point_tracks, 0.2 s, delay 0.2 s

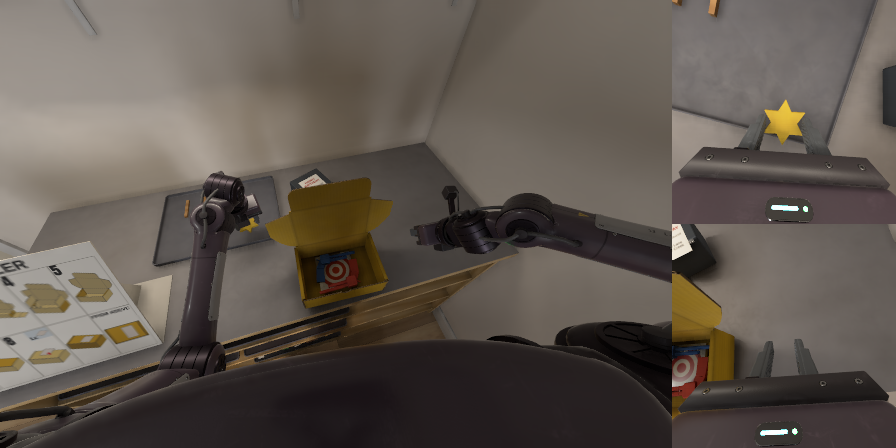R 238 20 630, -14 2 99, 97 -19 14, 30. L -279 -3 702, -12 36 93, 89 -37 26, 50. Base. Head -9 54. Camera 1441, 0 -58 -82
0: (446.4, 230.5, 0.511)
1: (411.3, 231.7, 0.627)
2: (427.5, 228.3, 0.634)
10: (235.0, 205.7, 0.591)
11: (257.0, 218.0, 0.711)
12: (234.8, 226.3, 0.693)
base: (0.000, 0.000, 0.000)
head: (-0.150, 0.950)

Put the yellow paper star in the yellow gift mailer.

0: (446.4, 230.6, 0.511)
1: (411.3, 231.7, 0.626)
2: (427.6, 228.4, 0.633)
10: (220.7, 214.2, 0.554)
11: (246.5, 226.7, 0.673)
12: (224.1, 234.4, 0.657)
